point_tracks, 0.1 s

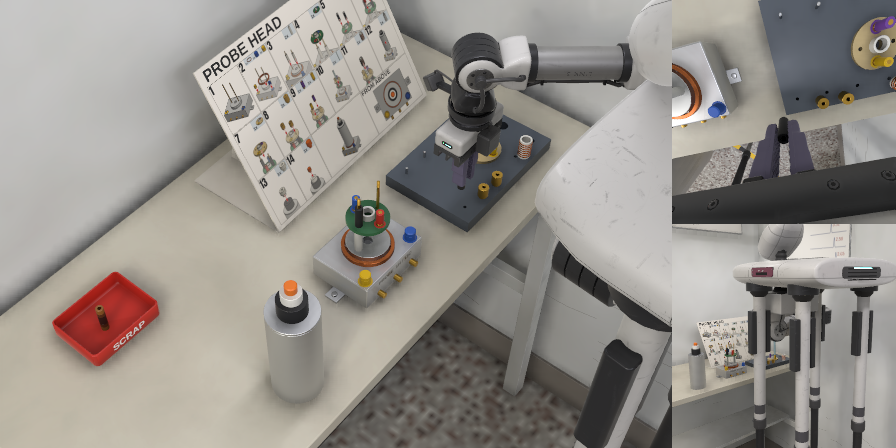R 198 -78 1562, 1 65 76, 64 -59 49, 11. Base. Camera 1258, -1 -65 -76
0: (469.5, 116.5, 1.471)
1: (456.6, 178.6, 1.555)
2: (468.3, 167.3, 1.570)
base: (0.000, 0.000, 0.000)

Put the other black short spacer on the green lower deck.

0: (452.5, 98.8, 1.430)
1: (441.0, 163.2, 1.514)
2: (451.8, 153.0, 1.528)
